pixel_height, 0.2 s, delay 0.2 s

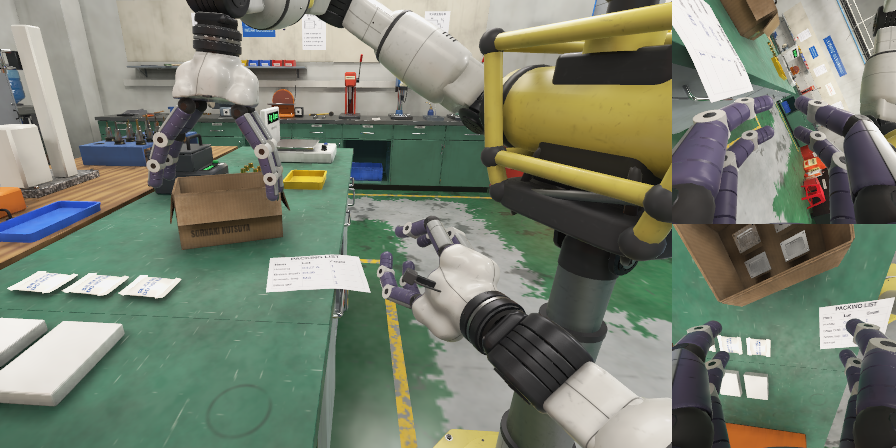R -240 184 714, -11 99 1, 99 11 -2, 202, tips 29 -117 235, 29 116 235, -29 116 235, -29 -116 235. L 148 316 657, -28 3 96, 45 -88 16, 35, tips 29 30 235, 29 -31 235, -29 -30 234, -29 31 235. Camera 376, 0 36 93, 100 -1 0

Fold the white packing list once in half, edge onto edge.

R212193169499488504500t500500500i500500500m500500500r500500500 L407258045512484488501t500501500i500500500m500499500r500499500
